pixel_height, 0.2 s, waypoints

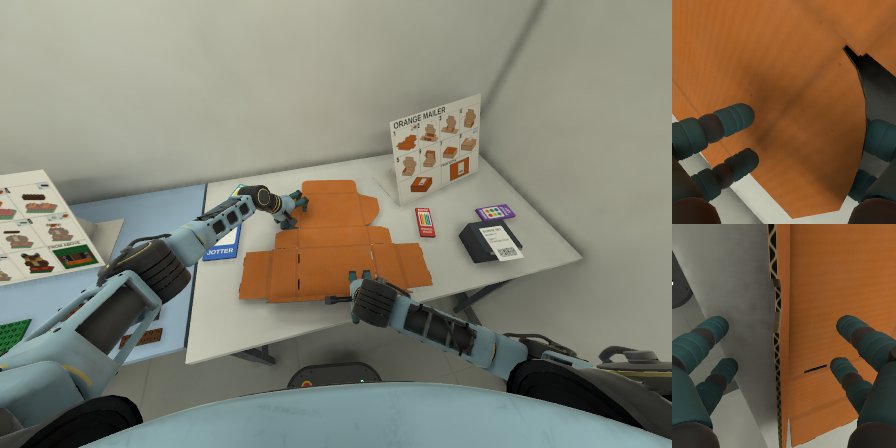R 64 609 205, -2 93 37, -6 -37 93, 77, tips 19 -48 131, 19 46 130, -19 46 130, -19 -46 130. L -134 636 514, 41 82 41, -64 58 -51, 36, tips 19 26 111, 19 -26 111, -19 -26 110, -19 26 111. Base. Head -4 54. Camera 652, 0 81 59, 100 0 0

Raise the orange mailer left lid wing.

R358294043500500500502t500500500i500502501m500502501r500498500 L298212016500500500499t500500500i500500500m500500500r500500499 B500500500
